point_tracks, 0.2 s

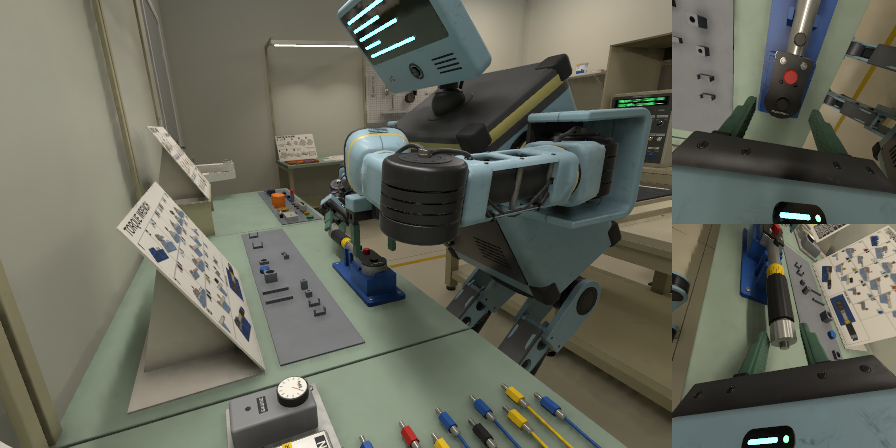R -5 24 1017, -9 65 -76, -69 -59 -42, 43. L 85 52 750, 6 96 28, 94 -15 31, 74. Base. Camera 368, -6 -96 -28
0: (337.0, 206.5, 1.107)
1: (340.6, 237.1, 1.030)
2: (326.0, 224.9, 1.004)
10: (372.3, 193.2, 0.716)
11: (392.6, 243.3, 0.765)
12: (353.9, 250.5, 0.735)
base: (0.000, 0.000, 0.000)

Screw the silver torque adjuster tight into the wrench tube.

0: (337.2, 206.6, 1.109)
1: (340.6, 237.1, 1.030)
2: (326.1, 224.6, 1.004)
10: (372.3, 193.8, 0.717)
11: (392.5, 243.8, 0.766)
12: (353.9, 251.0, 0.736)
